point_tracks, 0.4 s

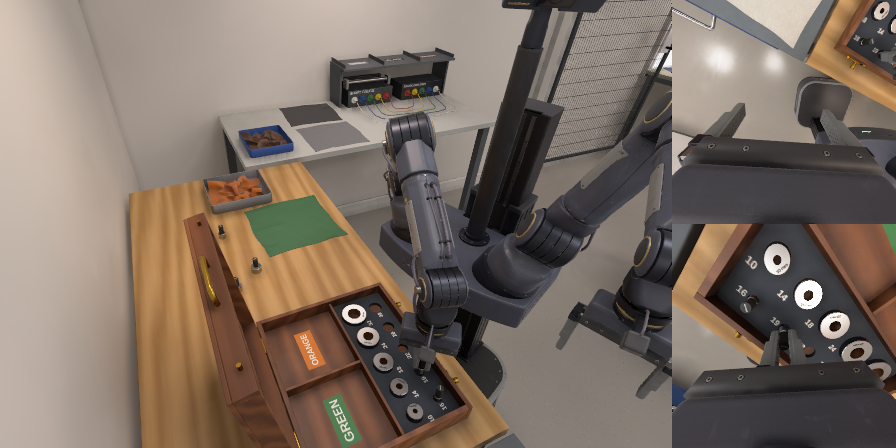R 180 290 817, -3 80 60, -96 -18 20, 12. L 428 226 629, -2 80 60, -70 -44 56, 110. Base. Camera 772, 2 -80 -60
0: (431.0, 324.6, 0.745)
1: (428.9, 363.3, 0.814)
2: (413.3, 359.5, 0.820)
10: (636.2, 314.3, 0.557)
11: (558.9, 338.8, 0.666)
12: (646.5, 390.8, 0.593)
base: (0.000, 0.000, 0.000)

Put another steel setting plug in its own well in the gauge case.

0: (430.4, 325.2, 0.746)
1: (425.4, 363.1, 0.816)
2: (415.8, 360.7, 0.820)
10: (636.1, 314.1, 0.557)
11: (558.9, 338.8, 0.666)
12: (646.5, 390.7, 0.593)
